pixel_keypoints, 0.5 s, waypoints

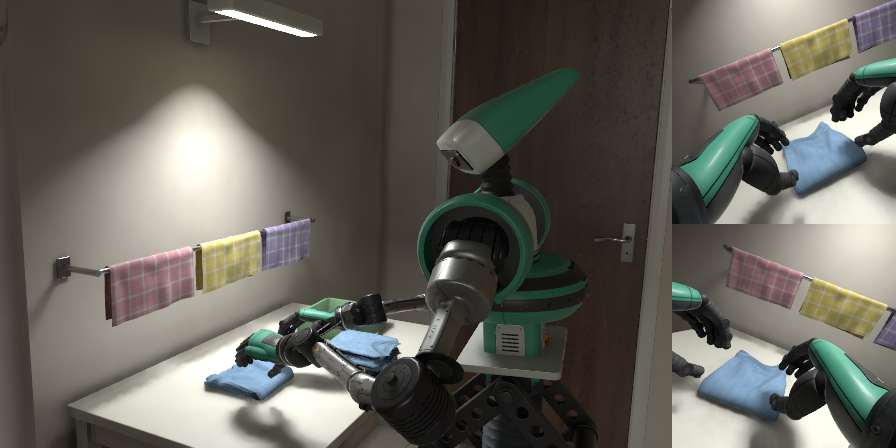R -112 293 1423, -60 80 2, -75 -57 33, 38, tips 15 20 124, 21 73 126, 4 73 125, -13 74 121, -28 76 109. L -161 308 1314, -26 71 65, 75 57 -33, 38, tips 15 -20 124, 21 -73 125, 4 -73 125, -13 -74 122, -28 -76 109. Base. Camera 1414, 1 -99 -15

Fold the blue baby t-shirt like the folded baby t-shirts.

R482647501460718503441688503t500500500l500499500 L441685514437740516421716514t500500500i500501500l500500500 B500500500
